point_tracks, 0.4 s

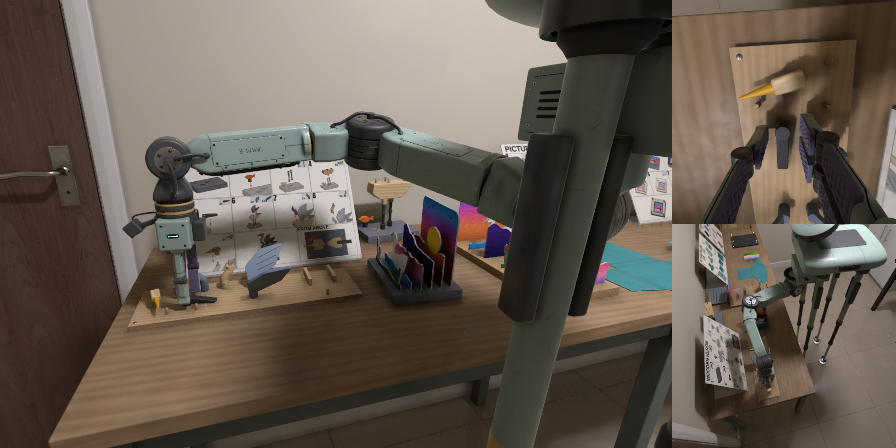R -284 123 664, -2 95 30, -22 -30 93, 33. Base. Camera 364, 1 -95 -31
0: (177.0, 227.8, 0.628)
1: (182.0, 294.9, 0.639)
2: (186.9, 281.7, 0.688)
base: (0.000, 0.000, 0.000)

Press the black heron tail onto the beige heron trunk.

0: (177.6, 232.6, 0.630)
1: (182.4, 299.4, 0.642)
2: (187.3, 285.9, 0.691)
